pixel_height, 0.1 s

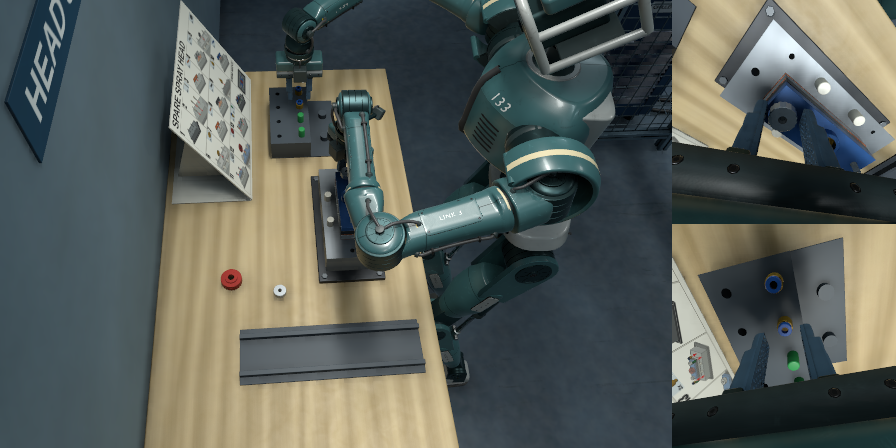R -43 1076 1125, 0 100 0, 100 0 9, 35. L 76 1049 850, 0 100 0, 54 0 -84, 36. Base. Camera 1179, 4 83 56, 100 -5 0

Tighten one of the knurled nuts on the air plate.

R298093103 L346171130501442501464
